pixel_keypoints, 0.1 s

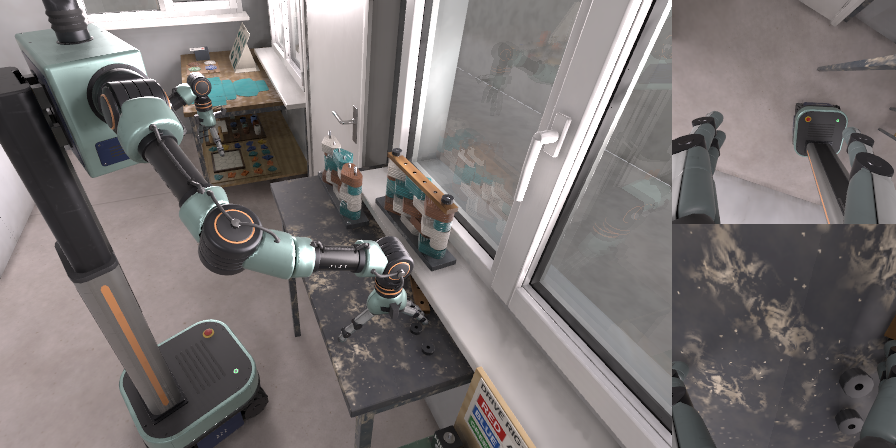R 112 253 937, 0 78 63, 95 -19 23, 126, tips 0 -102 126, 12 102 129, -12 101 129. L -475 -301 1521, 0 78 62, 65 47 -59, 126, tips 0 75 145, 12 -74 147, -12 -74 147. Base. Camera 782, 0 -78 -62

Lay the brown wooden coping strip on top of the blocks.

R548604504515666504572643503t500500500i500500499m500501499 L370338500385392500368372500 B500500500
